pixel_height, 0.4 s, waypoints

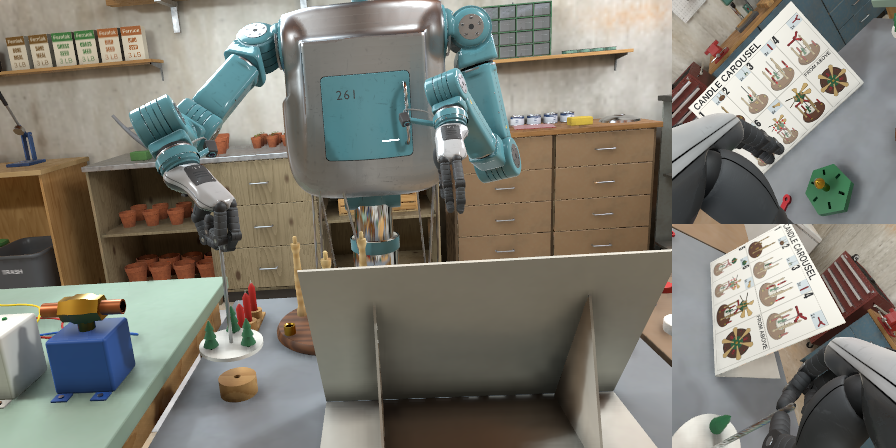R -192 235 799, -1 100 0, 69 1 -72, 0, tips 18 36 106, 19 53 108, 6 44 64. L 193 227 1018, 0 100 0, 5 0 100, 96, tips 15 12 123, 21 -106 124, 4 -106 125. Base. Camera 469, -2 25 97, 100 8 0

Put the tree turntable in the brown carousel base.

R218244249500500500500t501503499i501497498m500500500 L448198243
